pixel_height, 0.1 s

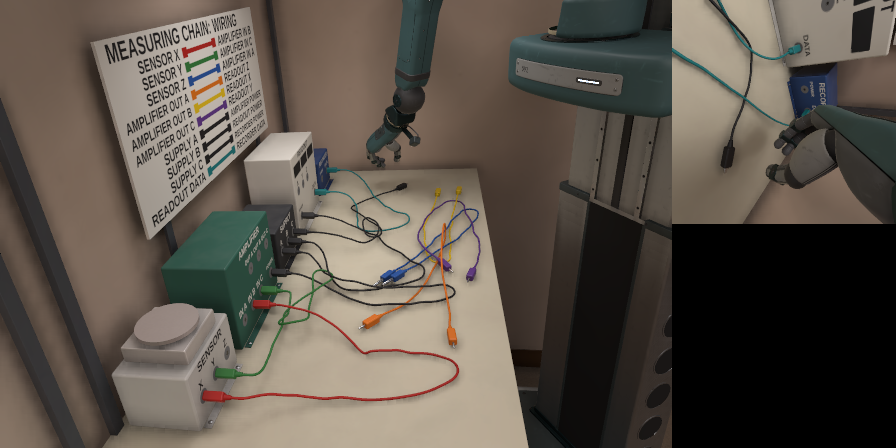R 106 478 1356, 31 78 54, -95 23 21, 25, tips 15 27 124, 23 67 126, 6 67 126. Base. Camera 567, -4 44 90, 100 9 0

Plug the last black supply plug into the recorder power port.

R394161083491524515499t500500500i500499500m500500500
